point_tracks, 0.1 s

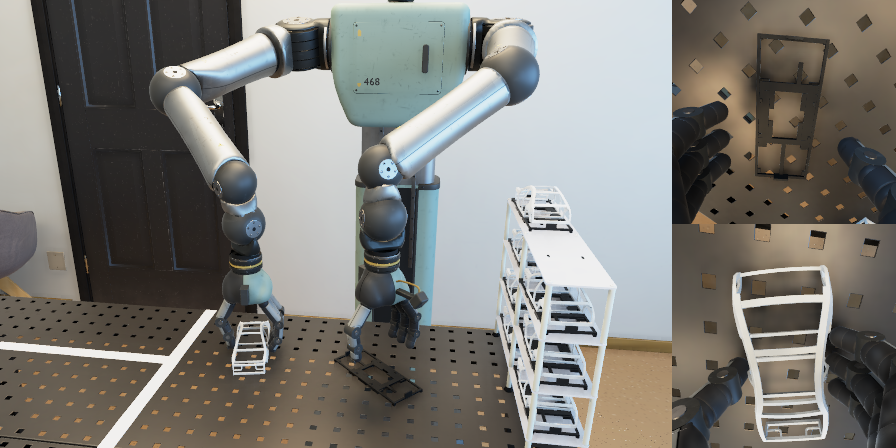R -164 219 1094, 0 94 34, 100 -2 6, 59, tips 0 -36 149, 23 43 147, 0 41 149, -23 43 146. L 76 209 998, 0 94 33, -80 20 -57, 85, tips 0 52 145, 23 -51 147, 0 -51 147, -23 -51 147. Camera 594, 0 -94 -33
0: (246.1, 280.5, 1.054)
1: (228.3, 338.0, 1.092)
2: (270.0, 336.8, 1.096)
3: (0.000, -0.036, 0.149)
4: (0.023, 0.043, 0.147)
5: (0.000, 0.041, 0.149)
6: (-0.023, 0.043, 0.146)
10: (380.3, 279.9, 0.958)
11: (355.2, 352.4, 0.968)
12: (400.9, 333.2, 1.027)
13: (0.000, 0.052, 0.145)
14: (0.023, -0.051, 0.147)
15: (0.000, -0.051, 0.147)
16: (-0.023, -0.051, 0.147)

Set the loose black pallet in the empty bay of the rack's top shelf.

0: (246.0, 280.9, 1.054)
1: (232.1, 338.3, 1.093)
2: (266.1, 337.3, 1.096)
3: (0.000, -0.033, 0.148)
5: (0.000, 0.036, 0.149)
10: (376.3, 287.8, 0.973)
11: (353.0, 358.5, 0.984)
12: (395.6, 340.2, 1.041)
13: (0.000, 0.049, 0.145)
14: (0.023, -0.047, 0.147)
15: (0.000, -0.047, 0.147)
16: (-0.023, -0.047, 0.147)
